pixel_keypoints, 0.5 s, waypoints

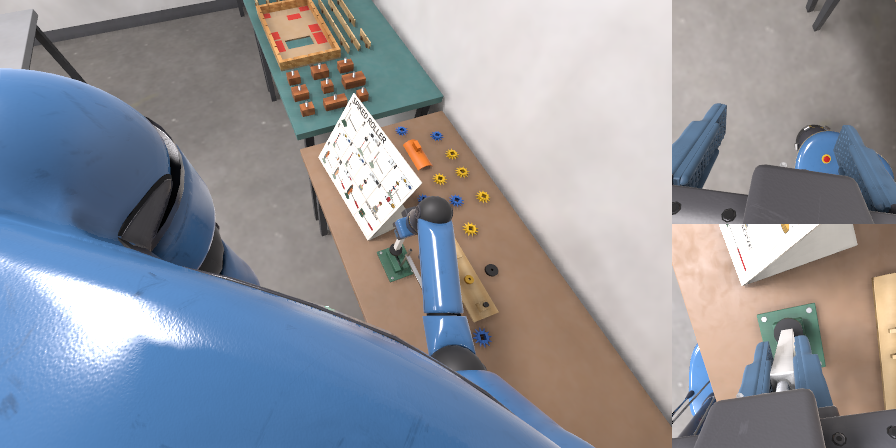R 198 25 869, -8 22 97, 95 -28 14, 19. L -365 15 767, 8 4 100, 98 17 -8, 94. Base. Camera 1747, 0 -45 -89

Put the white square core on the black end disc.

R579500513560516512570511510 L330506500 B500500500
